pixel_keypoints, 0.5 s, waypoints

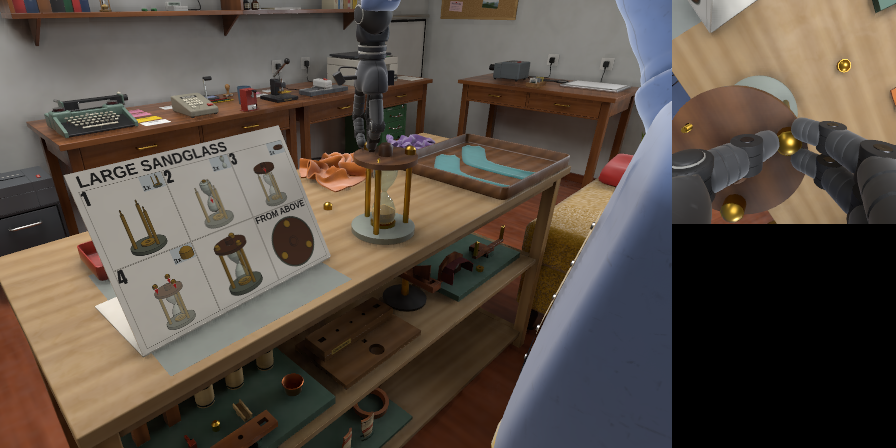R 77 -192 1030, 0 90 44, -20 -43 88, 10, tips 0 -16 175, 15 16 177, -15 18 178. Base. Camera 493, -1 -90 -44

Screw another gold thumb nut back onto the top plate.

R533294500531376504533373495t500515493i500488496m500485495 B500500500
